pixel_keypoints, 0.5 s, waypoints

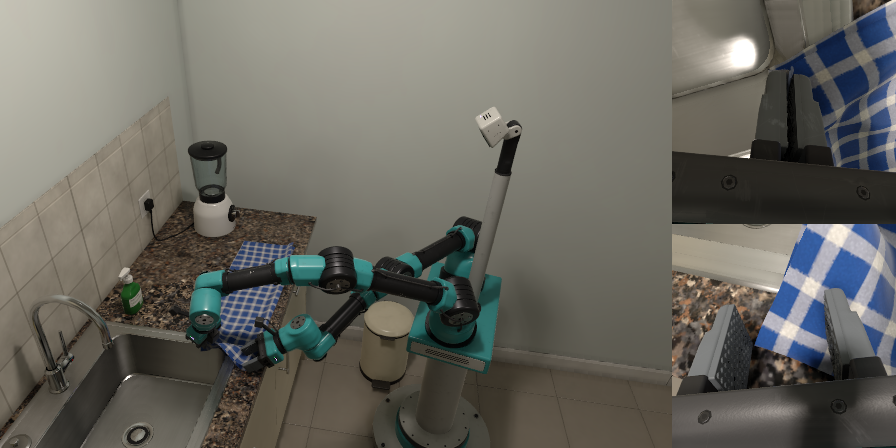R -263 402 1535, -89 45 7, -23 -58 78, 52. L -405 356 1562, -23 65 72, 54 -53 65, 3. Camera 2135, 5 -83 -55

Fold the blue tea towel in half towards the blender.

R447677503413717503410689503 L368643499368671498365675502
